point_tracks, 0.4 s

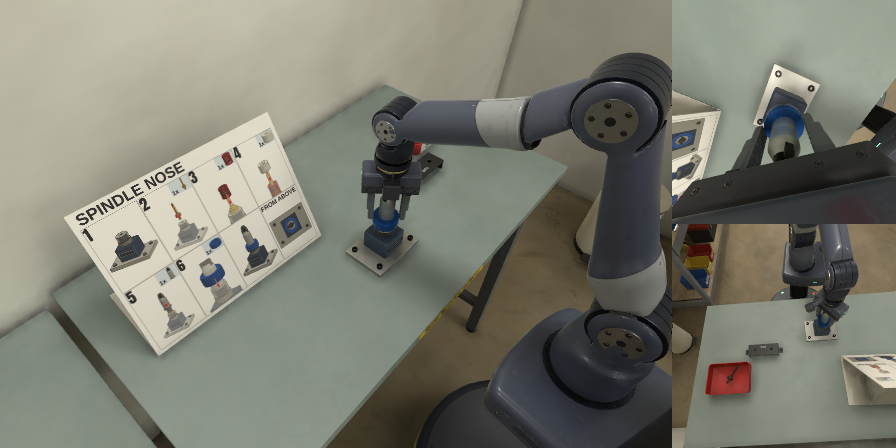R 105 -24 960, -1 68 73, 100 4 -3, 54. Base. Camera 800, 0 -68 -73
0: (390.9, 166.9, 0.872)
1: (367.5, 210.8, 0.961)
2: (403.5, 212.1, 0.959)
base: (0.000, 0.000, 0.000)

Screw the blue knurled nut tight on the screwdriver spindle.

0: (390.7, 166.8, 0.872)
1: (376.0, 202.9, 0.976)
2: (395.3, 220.0, 0.943)
